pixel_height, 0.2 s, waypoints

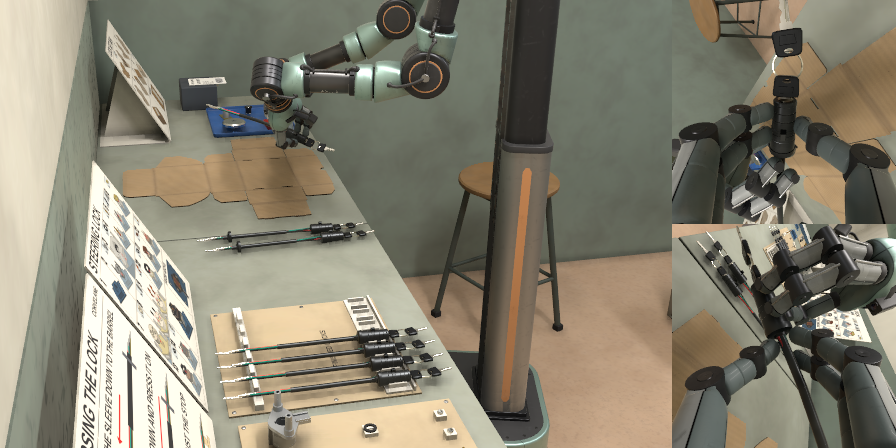R -119 638 1947, 6 29 -95, -38 -88 -29, 8, tips 0 -12 145, 12 12 147, -12 12 146. L -84 639 1915, 22 73 65, -50 65 -57, 15, tips 0 16 144, 12 -16 146, -12 -16 146. Base. Camera 804, 0 41 91, 100 -1 0

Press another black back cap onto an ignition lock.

R283131166500500500501t500499500i500499500m500500500 L295134166500500501485t500479491i500517493m500519491 B500500500
